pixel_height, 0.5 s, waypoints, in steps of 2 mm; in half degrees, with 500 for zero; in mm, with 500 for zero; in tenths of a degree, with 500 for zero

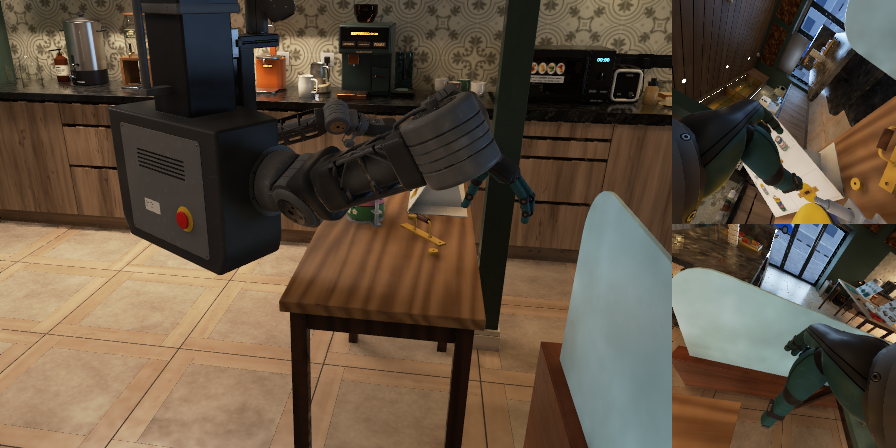R 314 385 1033, 5 99 13, 90 1 -43, 96, tips 15 -12 123, 21 106 124, 4 106 125, -13 107 122. L 179 423 1610, 41 80 44, -89 46 0, 51, tips 15 -2 124, 15 -92 125, 6 -43 74, -10 -40 66. Base. Camera 1438, 0 38 93, 100 0 0

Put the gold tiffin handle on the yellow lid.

R495206527 L421193455460467484499t500500500i500500500m500500500r500500499 B500500500
